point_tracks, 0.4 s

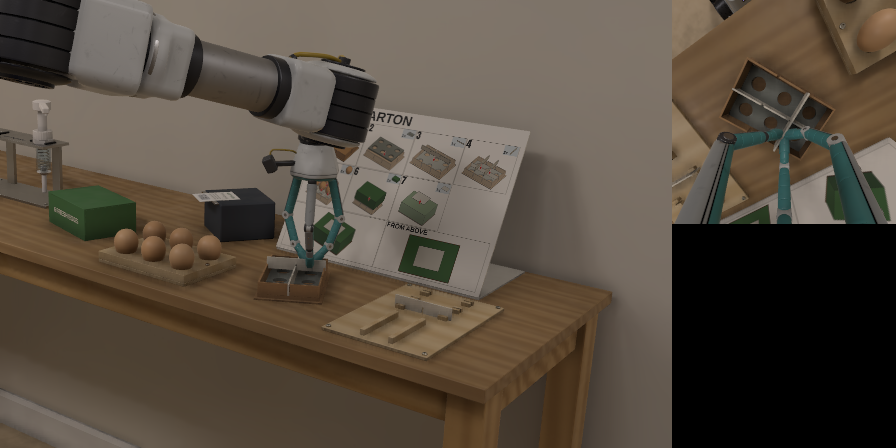R -43 61 1675, -5 96 26, 8 -25 96, 0, tips 0 -8 199, 5 3 198, -4 3 199. Base. Camera 553, 5 -96 -27
0: (312.8, 190.3, 1.644)
1: (308.9, 260.9, 1.665)
2: (310.2, 257.4, 1.684)
3: (0.000, -0.008, 0.199)
4: (0.005, 0.003, 0.198)
5: (-0.004, 0.003, 0.199)
base: (0.000, 0.000, 0.000)

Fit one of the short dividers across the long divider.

0: (312.4, 197.4, 1.647)
1: (308.3, 268.5, 1.665)
2: (310.1, 263.6, 1.692)
3: (0.000, 0.005, 0.194)
4: (-0.011, -0.006, 0.191)
5: (0.011, -0.006, 0.192)
